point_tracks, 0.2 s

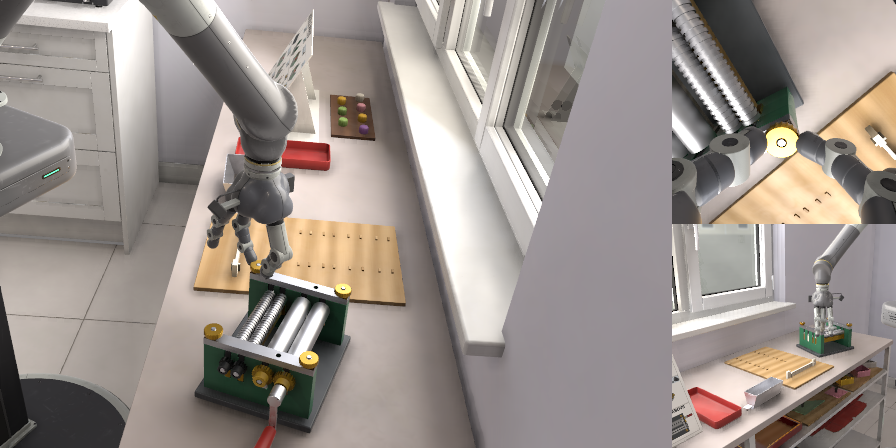R -136 62 1187, -10 83 54, -67 -46 58, 22, tips 0 -26 176, 30 95 176, 0 20 178, -30 95 176. Base. Camera 858, 10 -83 -54
0: (260.1, 199.7, 1.122)
1: (264.8, 264.2, 1.175)
2: (250.3, 252.4, 1.199)
3: (0.000, -0.026, 0.176)
4: (0.030, 0.095, 0.176)
5: (0.000, 0.020, 0.178)
6: (-0.030, 0.095, 0.176)
base: (0.000, 0.000, 0.000)

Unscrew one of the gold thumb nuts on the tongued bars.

0: (260.2, 200.5, 1.121)
1: (262.4, 263.0, 1.178)
2: (252.7, 255.0, 1.195)
3: (0.000, -0.025, 0.175)
5: (0.000, 0.018, 0.177)
